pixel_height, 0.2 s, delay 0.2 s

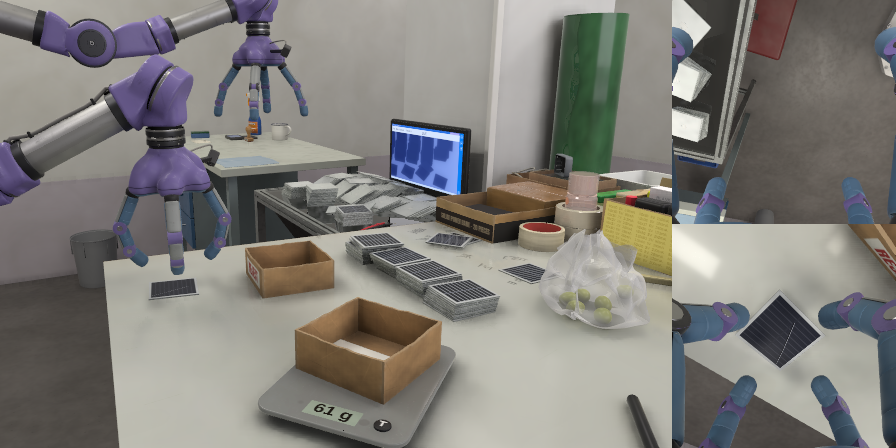R -270 297 911, 0 100 3, 29 3 -96, 90, tips 0 -55 178, 55 0 179, 0 54 179, -55 0 179. L -192 101 1485, 0 100 0, -2 0 -100, 195, tips 0 110 179, 110 0 179, 0 -110 179, -110 0 179. Camera 361, 0 26 96, 100 0 0

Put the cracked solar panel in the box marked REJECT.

R172270031498500502499t500500500i500500500m500500500r500500500
